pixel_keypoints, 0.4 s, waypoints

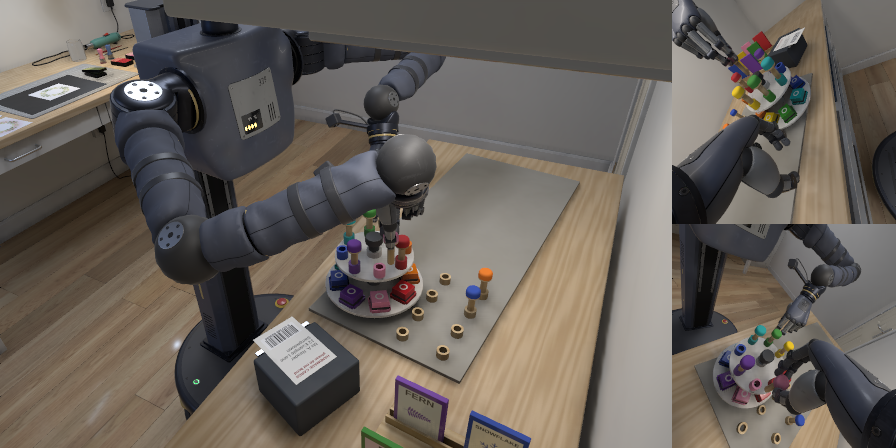R 87 18 826, 4 79 61, 8 -61 79, 16, tips 14 31 124, 24 61 125, 6 63 125, -10 42 56, -22 42 51. L 88 -32 1089, 4 82 57, -1 -57 82, 41, tips 16 -19 124, 23 -74 125, 6 -75 125, -10 -41 66, -22 -38 59. Base. Camera 1479, -4 -82 -58

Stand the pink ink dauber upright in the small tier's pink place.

R544425512544524518543512504t503518494i498491497m500492497r500501500l500500500 L541402500539466498541487502t500500500i500500500r500500500l500500500 B500500500
